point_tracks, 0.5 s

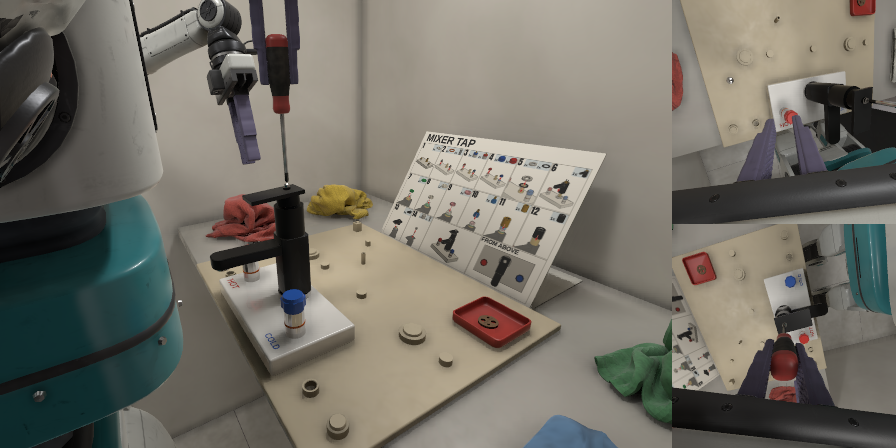R -80 -208 494, 2 93 37, -99 7 -13, 29. L -164 -130 675, 20 98 8, 49 -3 -87, 24. Base. Camera 382, -2 -93 -36
0: (270.4, -27.7, 0.449)
1: (295.5, 74.2, 0.497)
2: (260.4, 74.9, 0.491)
10: (235.5, 92.0, 0.665)
11: (252.6, 152.7, 0.655)
12: (246.2, 157.3, 0.694)
base: (0.000, 0.000, 0.000)

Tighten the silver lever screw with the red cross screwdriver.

0: (271.5, -28.0, 0.449)
1: (282.9, 74.3, 0.501)
2: (273.1, 74.1, 0.486)
10: (235.5, 92.0, 0.665)
11: (252.6, 152.8, 0.655)
12: (246.2, 157.3, 0.694)
